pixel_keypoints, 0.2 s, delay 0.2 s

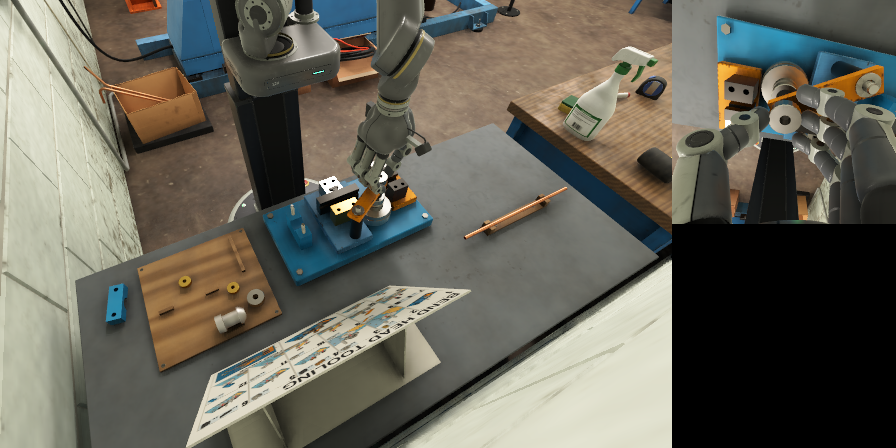R 101 -114 778, -2 59 81, -81 47 -36, 32, tips 0 -28 176, 30 21 177, 0 28 179, -30 21 177. Base. Camera 729, 2 -59 -81

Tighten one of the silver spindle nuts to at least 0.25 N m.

R549362501551427485534422516t500506498i500501500m500493498r500501500 B500500500
